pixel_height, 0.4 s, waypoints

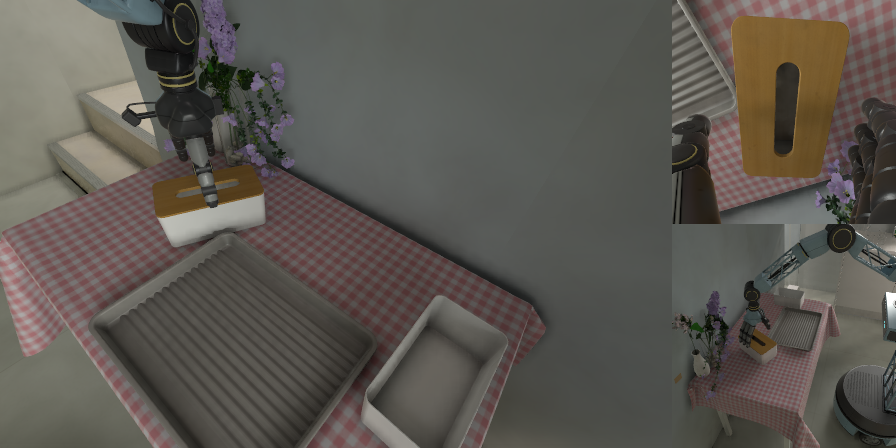R -261 405 576, 0 100 0, -43 0 90, 152, tips 0 -92 176, 30 90 178, 0 90 178, -30 90 178. Camera 550, 4 69 73, 100 -6 0

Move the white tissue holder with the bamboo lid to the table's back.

R209188097500500501500t500505500i500495500m500495500r500495500
